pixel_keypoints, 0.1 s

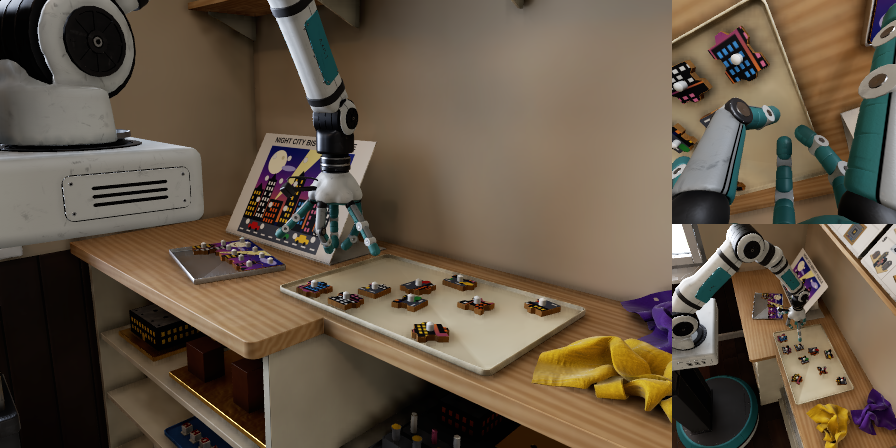R -2 41 1100, 0 97 24, 55 -20 81, 25, tips 0 -21 146, 113 -37 129, 12 16 146, -12 17 146, -113 -37 129. Base. Camera 371, 0 -97 -23

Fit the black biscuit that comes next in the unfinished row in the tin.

R527445469522540471532533467t500500500i501500499m500500500r500500500l500501501 B500500500
